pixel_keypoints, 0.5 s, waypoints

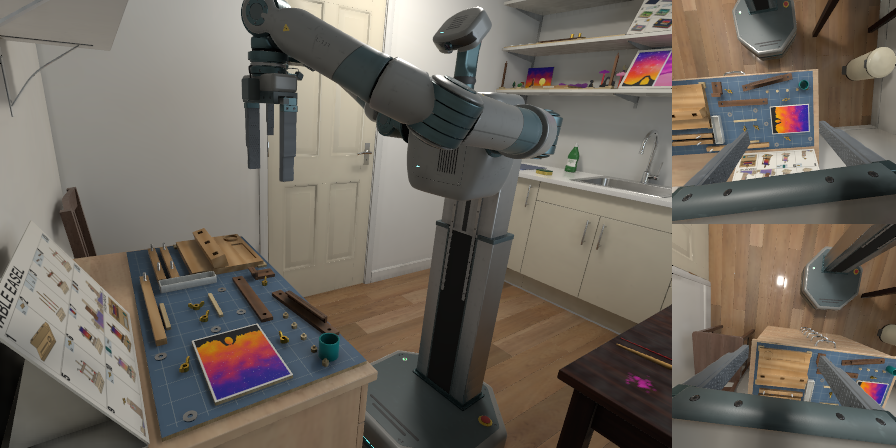R -203 -317 1294, -5 96 27, 51 25 -82, 128. L -128 -107 711, -5 95 31, 58 28 -76, 128. Base. Camera 1324, 5 -95 -31

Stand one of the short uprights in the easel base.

R440329551436381543447379537 L432317500451426500417407500
